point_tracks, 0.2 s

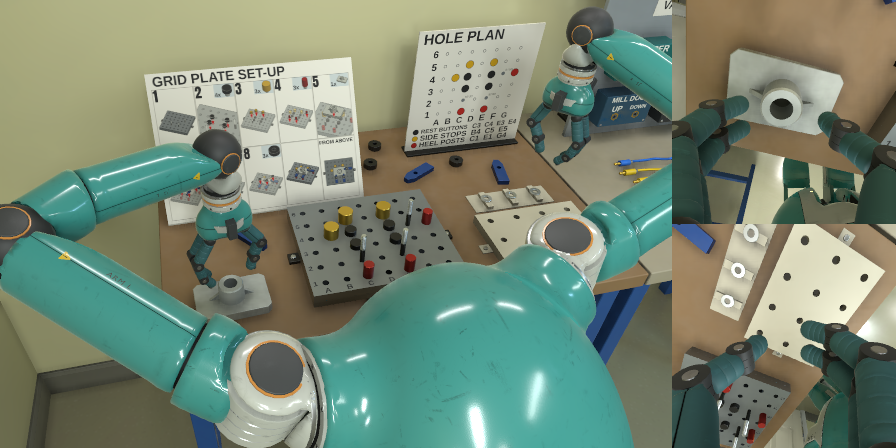R 411 -141 1106, -3 76 64, 70 47 -53, 27, tips 0 -23 146, 12 22 146, -12 22 147. L -182 77 992, -4 76 65, 88 -28 38, 58, tips 0 38 145, 12 -37 146, -12 -37 146. Base. Camera 787, 3 -76 -65
0: (568.7, 91.9, 1.029)
1: (539.5, 144.1, 1.119)
2: (562.0, 154.2, 1.094)
3: (0.000, -0.023, 0.146)
4: (0.012, 0.022, 0.146)
5: (-0.012, 0.022, 0.147)
10: (222.7, 213.8, 0.914)
11: (250.1, 260.9, 1.007)
12: (206.9, 274.9, 0.978)
13: (0.000, 0.038, 0.145)
14: (0.012, -0.037, 0.146)
15: (-0.012, -0.037, 0.146)
base: (0.000, 0.000, 0.000)

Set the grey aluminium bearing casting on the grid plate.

0: (568.5, 91.9, 1.029)
1: (539.3, 144.1, 1.119)
2: (561.8, 154.2, 1.094)
3: (0.000, -0.022, 0.146)
10: (222.7, 220.2, 0.921)
11: (250.7, 266.5, 1.013)
12: (207.5, 280.4, 0.985)
13: (0.000, 0.038, 0.146)
